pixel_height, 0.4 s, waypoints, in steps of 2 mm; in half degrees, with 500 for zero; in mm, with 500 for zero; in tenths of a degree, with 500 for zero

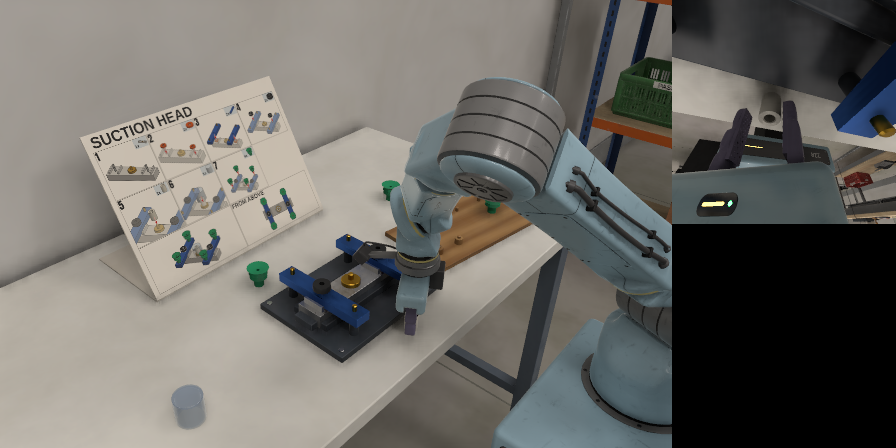R 126 649 776, 1 100 0, 22 0 97, 38. Base. Camera 1535, 0 53 85, 100 0 0

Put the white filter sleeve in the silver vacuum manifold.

R413311442500500501500 B500500500
